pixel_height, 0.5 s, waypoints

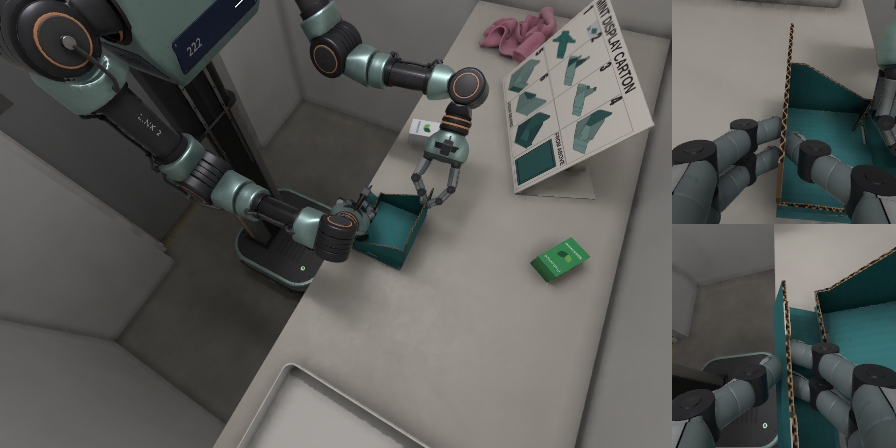R -16 735 413, 18 71 68, 85 24 -47, 0, tips 0 -8 145, 12 8 146, -12 5 144. L 137 655 377, -34 64 -69, -90 1 44, 0, tips 0 7 145, 12 -7 146, -12 -8 146. Base. Camera 796, -9 89 45, 100 10 0

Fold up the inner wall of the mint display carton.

R362203073487500464500t500498500i500502500m500502500 L426199139500499500501t500483491i500516492m500518490 B500500500
